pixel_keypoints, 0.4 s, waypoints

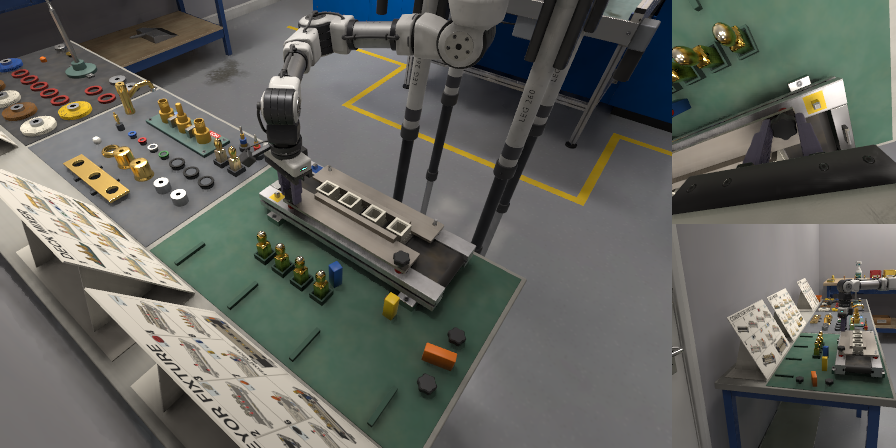R -103 -70 912, 0 69 73, -67 -54 51, 33. Base. Camera 715, 0 -69 -73

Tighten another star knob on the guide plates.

R450390500453463498457444502 B500500500
